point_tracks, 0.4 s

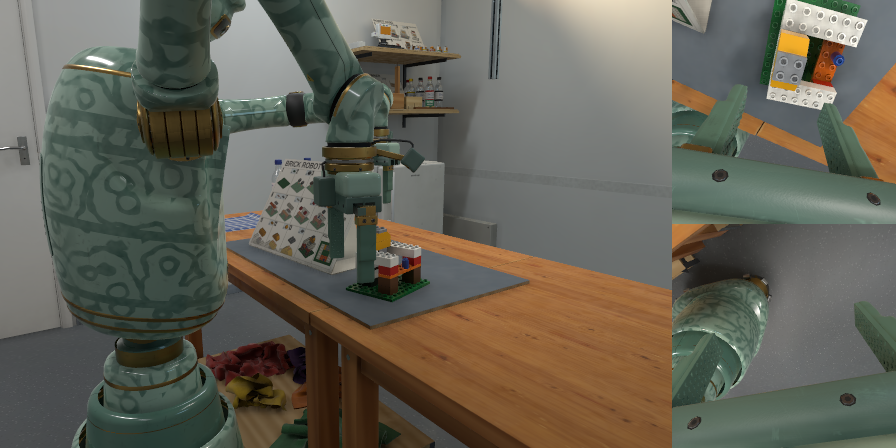R 19 49 665, 1 98 20, 29 19 -94, 110. L 87 -62 1131, 2 98 19, 77 11 -63, 60. Base. Camera 386, -1 -98 -20
0: (348.3, 169.6, 0.641)
1: (334.8, 247.8, 0.726)
2: (365.9, 272.9, 0.604)
10: (372.7, 142.5, 1.108)
11: (387.5, 197.1, 1.106)
12: (359.1, 194.4, 1.156)
base: (0.000, 0.000, 0.000)

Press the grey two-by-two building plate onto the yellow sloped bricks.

0: (347.9, 169.6, 0.641)
1: (334.6, 247.8, 0.726)
2: (365.6, 272.8, 0.604)
10: (355.4, 122.3, 1.074)
11: (370.5, 178.6, 1.072)
12: (342.0, 176.6, 1.122)
